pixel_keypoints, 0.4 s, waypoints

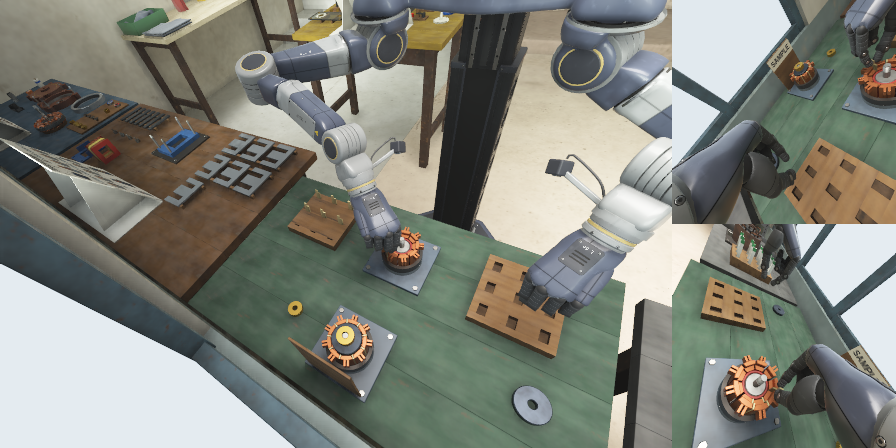R 114 47 655, 21 67 71, 37 62 -69, 0, tips 14 39 125, 16 56 125, 7 45 65, -10 42 57, -21 41 53. L 328 116 498, 17 61 77, 83 -51 22, 5, tips 15 -33 124, 16 -61 125, 7 -44 74, -10 -40 66, -22 -39 60. Base. Camera 1441, -17 -62 -77

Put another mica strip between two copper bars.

R546472500548525503554537496t500493500i499505500m500500504r500498506l501497503 L725545500700598499692608501t500500500i500500500m500500500r500500500l500500500 B500500500
